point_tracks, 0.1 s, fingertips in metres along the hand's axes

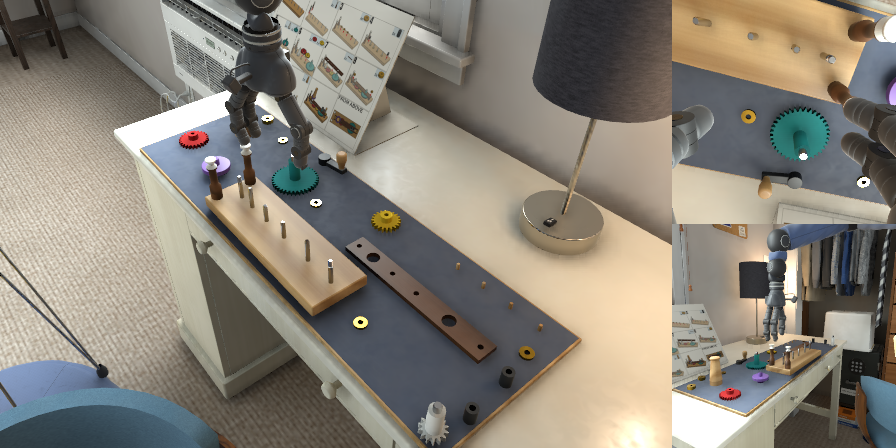R -111 -141 990, 0 75 66, -75 -43 50, 103, tips 0 -68 177, 15 56 178, -15 59 179. Base. Camera 701, -1 -75 -66
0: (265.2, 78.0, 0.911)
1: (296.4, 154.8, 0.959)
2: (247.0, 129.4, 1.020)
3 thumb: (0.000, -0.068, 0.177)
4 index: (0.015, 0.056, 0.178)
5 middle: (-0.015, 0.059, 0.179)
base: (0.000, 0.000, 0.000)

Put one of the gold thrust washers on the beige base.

0: (287.1, 85.8, 0.921)
1: (319.2, 153.7, 0.987)
2: (264.9, 142.3, 1.015)
3 thumb: (0.000, -0.059, 0.177)
4 index: (0.015, 0.044, 0.174)
5 middle: (-0.015, 0.048, 0.178)
